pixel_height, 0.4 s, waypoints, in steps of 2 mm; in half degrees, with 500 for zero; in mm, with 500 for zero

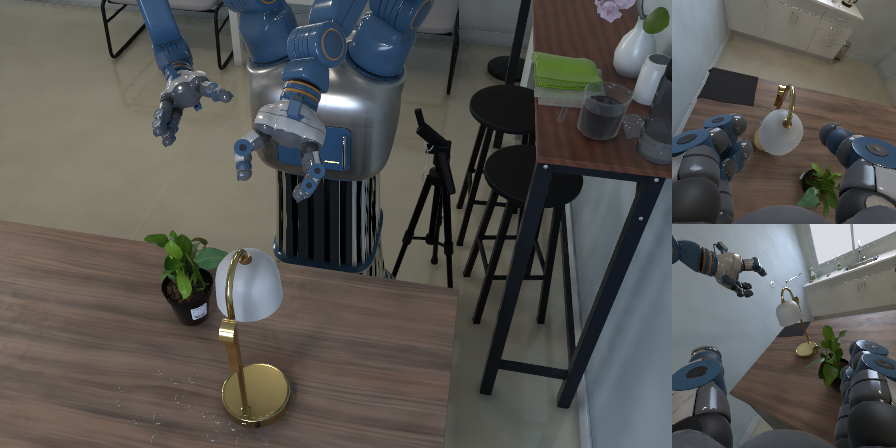R -273 706 1102, 34 7 -94, -86 43 -28, 115, tips 0 -72 116, 15 70 117, -15 70 117. L -90 618 792, -28 59 -76, -95 -30 12, 66, tips 0 45 116, 15 -44 117, -15 -44 117. Camera 1942, 0 67 74, 100 0 0

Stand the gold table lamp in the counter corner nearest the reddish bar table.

R193112618 L248203653501500501501t500500500i500500501m500500501
